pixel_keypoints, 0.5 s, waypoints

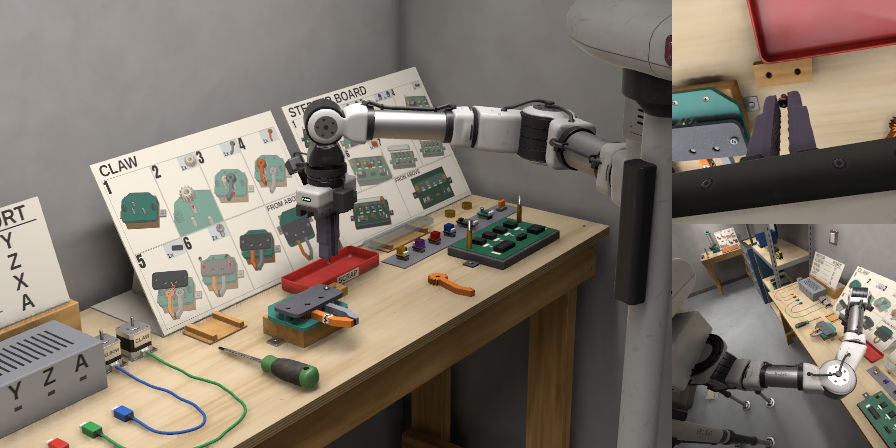R -13 44 1898, 3 94 34, 58 -29 76, 9. Camera 796, -3 -94 -35

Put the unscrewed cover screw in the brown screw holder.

R494470517493571519501566514
